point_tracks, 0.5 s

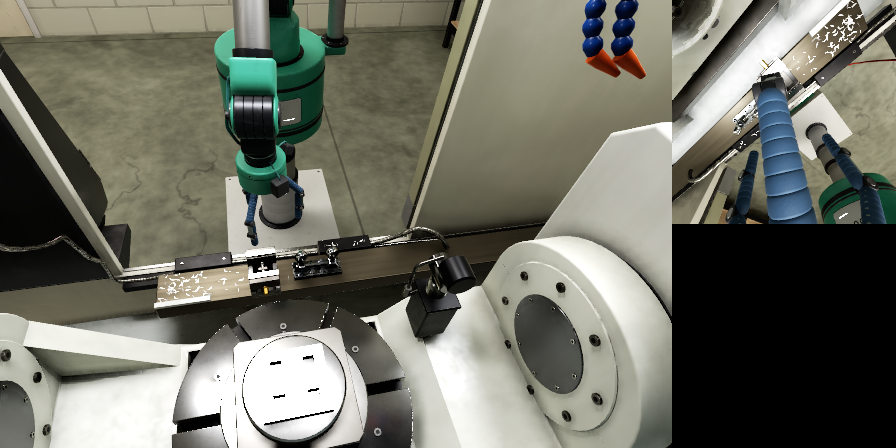R -162 -8 952, -6 63 77, -97 13 -18, 128. Camera 957, 6 -64 -77
0: (262.8, 183.9, 0.859)
1: (297.8, 215.6, 0.965)
2: (235.2, 223.8, 0.938)

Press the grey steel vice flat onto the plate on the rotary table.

0: (250.2, 223.9, 0.918)
1: (284.2, 249.9, 1.024)
2: (224.9, 258.7, 0.996)
